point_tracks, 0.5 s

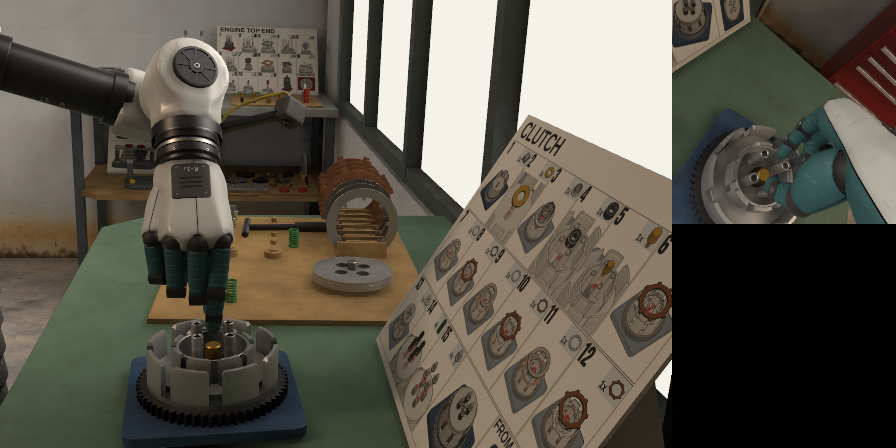R -114 81 722, -1 96 29, 18 29 -94, 11, tips 15 29 124, 16 65 125, 6 44 70, -10 41 63, -22 40 57. Base. Camera 1175, 4 -96 -28
0: (205.3, 183.8, 0.687)
1: (210.3, 304.1, 0.736)
2: (211.4, 317.2, 0.707)
3: (0.015, 0.029, 0.124)
4: (0.016, 0.065, 0.125)
5: (0.006, 0.044, 0.070)
6: (-0.010, 0.041, 0.063)
7: (-0.022, 0.040, 0.057)
base: (0.000, 0.000, 0.000)

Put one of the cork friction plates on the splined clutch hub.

0: (205.4, 171.6, 0.684)
1: (210.2, 292.7, 0.735)
2: (211.4, 306.1, 0.704)
3: (0.015, 0.027, 0.125)
4: (0.015, 0.067, 0.126)
5: (0.006, 0.044, 0.075)
6: (-0.010, 0.040, 0.066)
7: (-0.021, 0.040, 0.059)
